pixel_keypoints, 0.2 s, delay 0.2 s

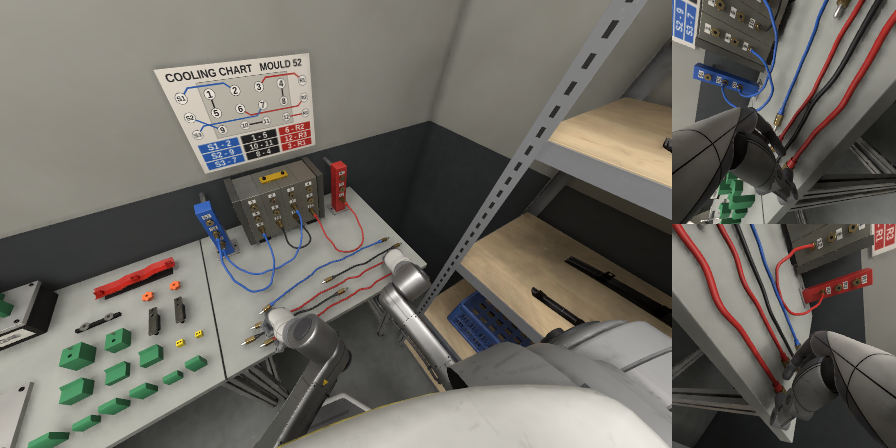R 231 159 809, 48 35 80, -49 -65 58, 11, tips 17 31 122, 18 70 124, 7 47 80, -11 43 71. L -179 328 647, -44 76 47, 50 64 -58, 9, tips 17 -33 122, 18 -69 124, 6 -47 80, -11 -43 71. Base. Camera 714, 0 -69 -72

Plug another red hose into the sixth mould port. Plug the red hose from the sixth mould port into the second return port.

R552554507t500500500i500499500m500500500r500500499 L451633508440678503436660511t500499500i500500500m500500500r500499499 B500500500
